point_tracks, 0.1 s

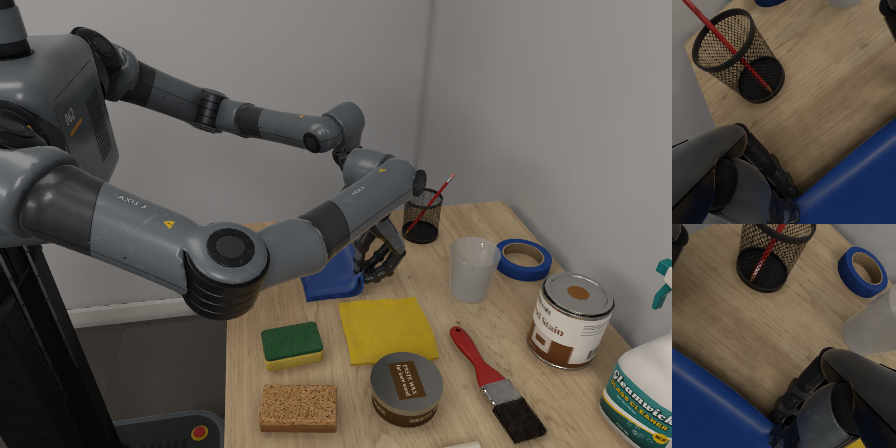R 55 87 965, -45 79 41, 87 29 40, 0, tips 15 36 123, 24 52 125, 6 53 125, -13 48 121. L 18 -14 1122, -47 78 42, -86 -30 -40, 0, tips 16 -36 125, 24 -52 125, 6 -53 125, -13 -48 121. Camera 642, 0 -83 -55
0: (394.5, 218.7, 0.916)
1: (359.1, 266.4, 0.961)
2: (367.8, 269.0, 0.969)
3: (0.015, 0.036, 0.123)
4: (0.024, 0.052, 0.125)
5: (0.006, 0.053, 0.125)
6: (-0.013, 0.048, 0.121)
10: (369.2, 172.9, 1.072)
11: (339.1, 215.2, 1.118)
12: (346.7, 217.9, 1.126)
13: (0.016, -0.036, 0.125)
14: (0.024, -0.052, 0.125)
15: (0.006, -0.053, 0.125)
16: (-0.013, -0.048, 0.121)

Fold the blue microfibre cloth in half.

0: (394.5, 218.7, 0.915)
1: (359.1, 266.4, 0.961)
2: (367.9, 269.0, 0.969)
3: (0.018, 0.048, 0.119)
4: (0.023, 0.045, 0.122)
5: (0.006, 0.050, 0.123)
6: (-0.013, 0.051, 0.121)
10: (369.2, 172.8, 1.072)
11: (339.1, 215.1, 1.118)
12: (346.7, 217.8, 1.126)
13: (0.018, -0.053, 0.119)
14: (0.023, -0.044, 0.122)
15: (0.006, -0.050, 0.123)
16: (-0.013, -0.051, 0.122)
